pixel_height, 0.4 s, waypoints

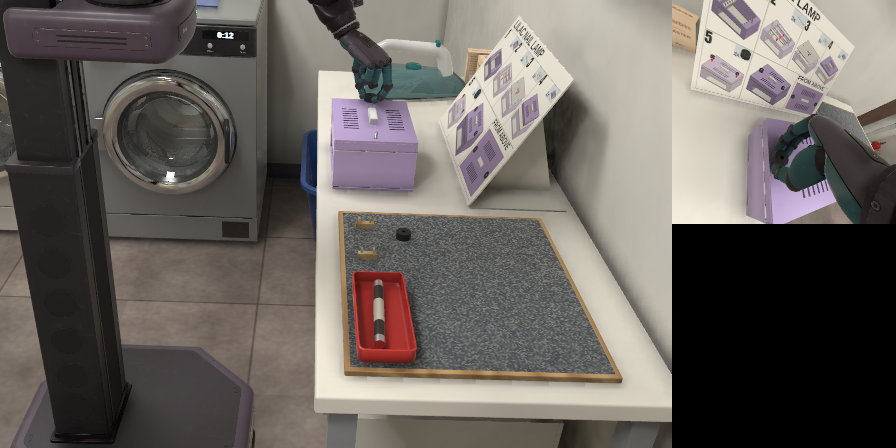R 103 559 1515, 1 100 1, 88 -1 -47, 17, tips 15 29 124, 23 61 125, 5 61 124, -10 43 56, -22 41 51. Base. Camera 685, 3 50 86, 100 -5 0

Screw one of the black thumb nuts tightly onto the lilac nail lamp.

R370094124500621501485t504521493i499492497m500491496r500500500l501499501 B500500500
